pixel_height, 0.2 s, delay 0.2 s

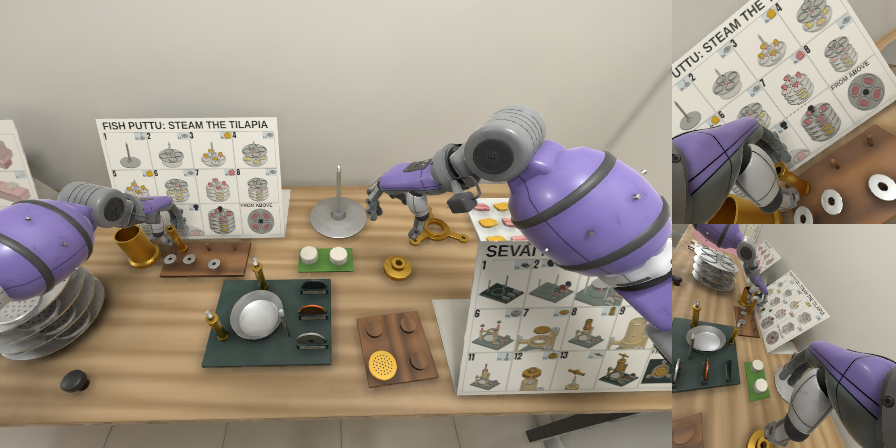R 102 388 353, 0 100 0, -76 0 64, 60, tips 15 10 124, 24 85 125, 7 85 125, -10 40 66. L -386 544 460, 0 100 0, 0 0 -100, 35, tips 15 -22 124, 24 -72 125, 6 -72 125, -10 -41 66. Base. Head 0 48. Camera 621, 0 74 67, 100 0 0

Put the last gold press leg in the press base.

R393221234500500500499i500500500r500500500 L174235066500500500501t500499500i500500500m500500500r500500500 B500500500 E500500
